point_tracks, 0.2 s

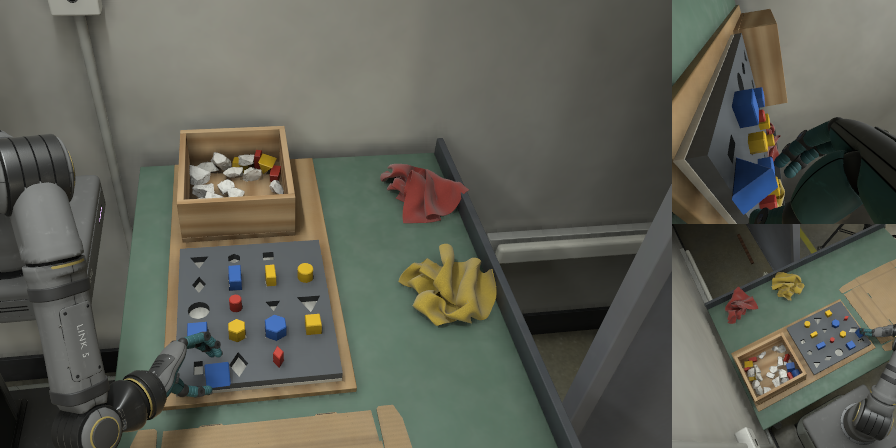R -188 217 978, 59 35 73, 9 -93 37, 41, tips 12 12 104, 18 66 105, 4 66 105. Base. Camera 897, 5 -74 -67
0: (142.6, 353.1, 0.890)
1: (204.2, 390.8, 0.967)
2: (211.0, 349.1, 0.989)
3: (0.012, 0.012, 0.104)
4: (0.018, 0.066, 0.105)
5: (0.004, 0.066, 0.105)
base: (0.000, 0.000, 0.000)

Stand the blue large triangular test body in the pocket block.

0: (138.5, 363.1, 0.892)
1: (206.9, 393.0, 0.968)
2: (206.6, 351.5, 0.992)
3: (0.013, 0.012, 0.104)
4: (0.018, 0.067, 0.105)
